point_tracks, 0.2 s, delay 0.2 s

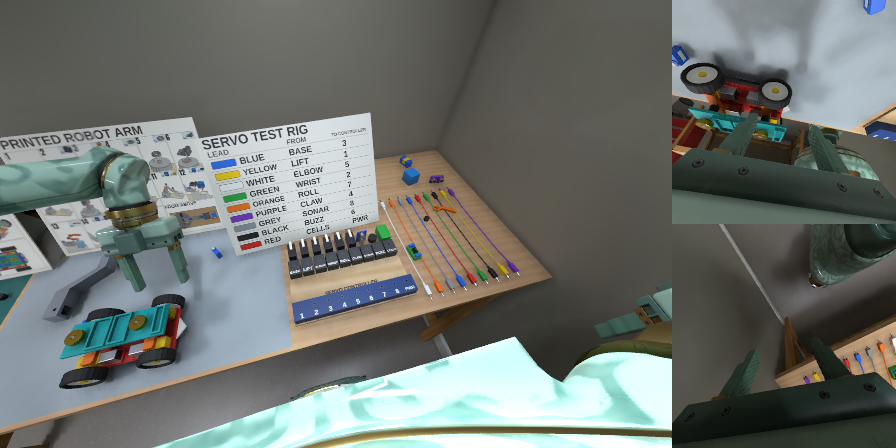R 479 175 361, 0 62 79, -100 -5 4, 71. L -347 111 445, 12 94 31, 97 -17 15, 71. Base. Camera 537, 0 -62 -78
0: (736.9, 307.6, 0.267)
1: (661.6, 333.5, 0.360)
2: (602.5, 329.5, 0.363)
10: (136.8, 222.0, 0.408)
11: (185.0, 274.4, 0.452)
12: (135.3, 283.8, 0.439)
base: (0.000, 0.000, 0.000)

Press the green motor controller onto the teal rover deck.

0: (737.4, 307.8, 0.267)
1: (661.9, 333.6, 0.360)
2: (602.7, 329.6, 0.363)
10: (141.8, 241.7, 0.330)
11: (209.4, 277.2, 0.423)
12: (157.2, 287.8, 0.410)
